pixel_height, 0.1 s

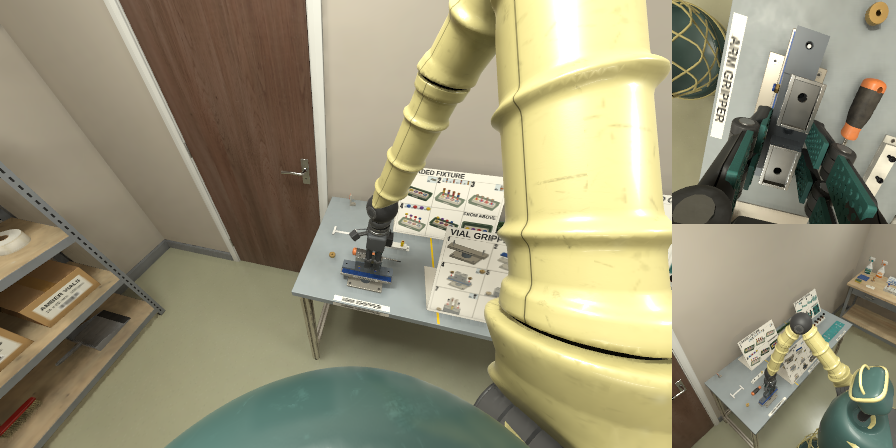R 127 618 483, 0 100 0, 23 0 97, 34. Camera 749, 0 68 73, 100 0 0

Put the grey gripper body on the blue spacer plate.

R372259127500500500466
